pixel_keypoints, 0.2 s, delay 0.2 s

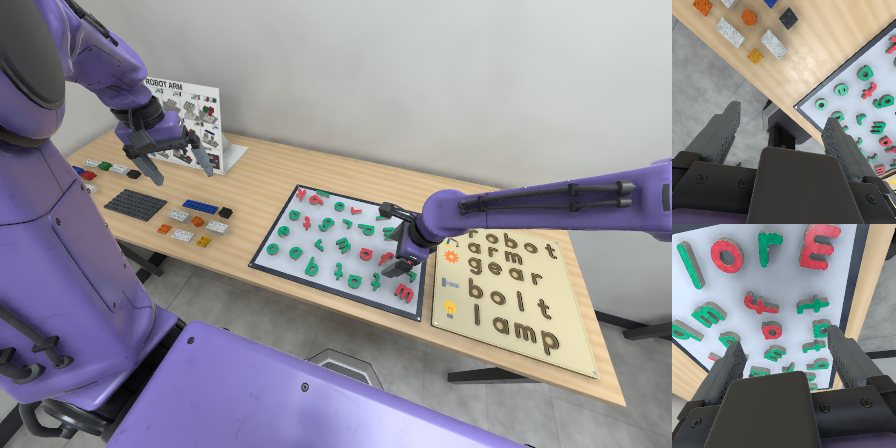R 141 76 562, -27 45 85, -29 81 -51, 94. L -337 -112 495, 0 59 81, 96 -23 17, 94. Base. Camera 603, 0 -59 -81

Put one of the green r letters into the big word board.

R594523526580532516569587514 L311346500 B500500500
